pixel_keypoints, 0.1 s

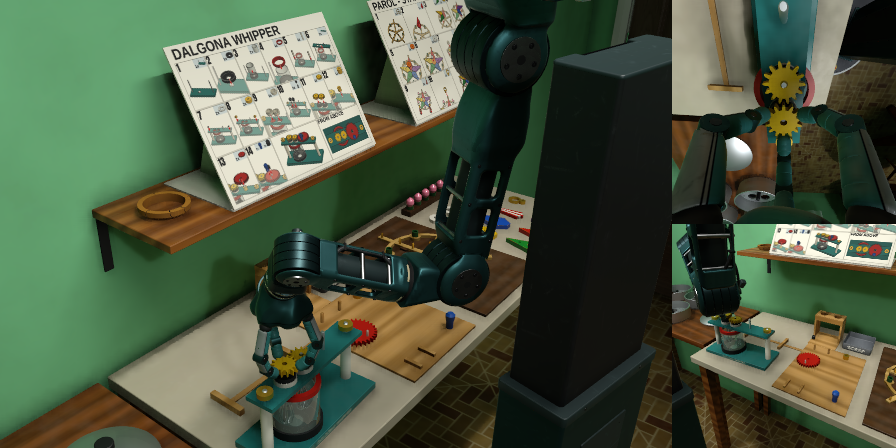R -86 226 1170, 0 89 46, 42 42 -81, 37, tips 0 -27 151, 23 13 152, -23 13 152. Base. Camera 1698, 0 -89 -45

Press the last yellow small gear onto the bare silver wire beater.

R445613500443693495452715506t500511496i486492494m515492493 B500500500
